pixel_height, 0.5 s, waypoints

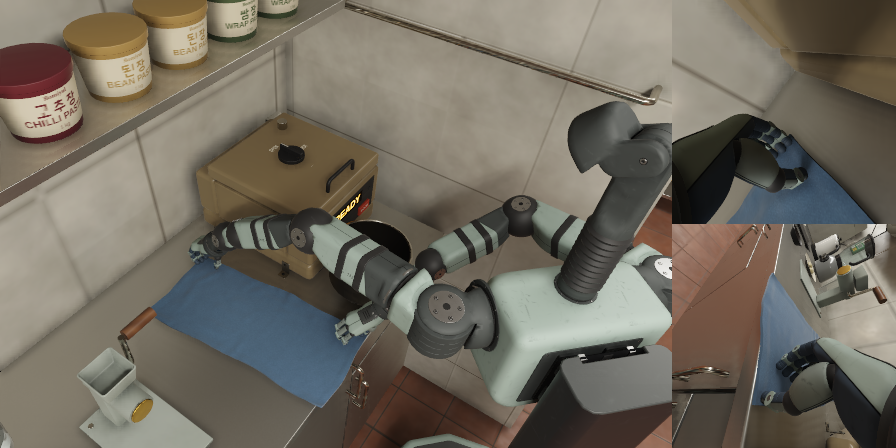R 93 1070 697, -16 96 21, -90 -6 -43, 32, tips 12 17 105, 18 62 105, 3 62 105, -10 62 102. L -285 1070 919, -2 100 2, 80 3 -60, 32, tips 13 -17 104, 18 -62 105, 4 -62 106, -11 -63 102. Camera 1086, 3 71 71, 100 -5 0

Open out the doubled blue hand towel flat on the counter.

R353335015500500500487t500507500i500493500m500493500r500493500 L211261016500500500487t500494500i500508500m500508500r500507500
